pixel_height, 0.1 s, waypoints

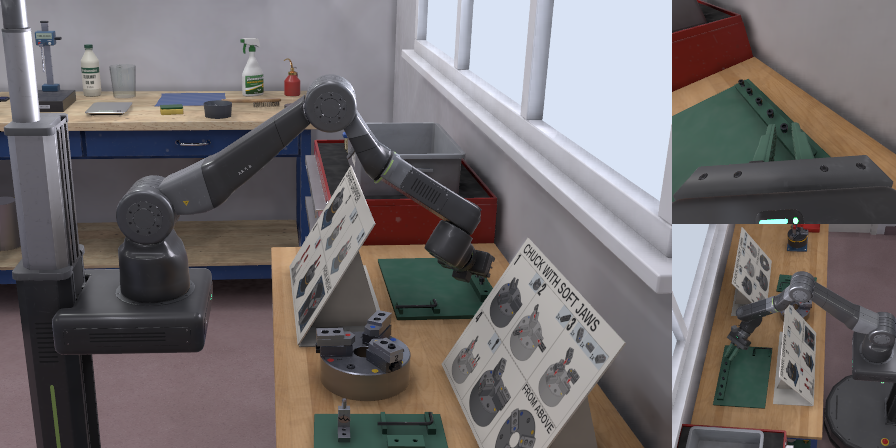R 336 735 1760, 44 55 71, 85 0 -53, 22. Base. Camera 805, 0 33 94, 100 -1 0

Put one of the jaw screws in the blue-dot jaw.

R481273054500500500500 B500500500
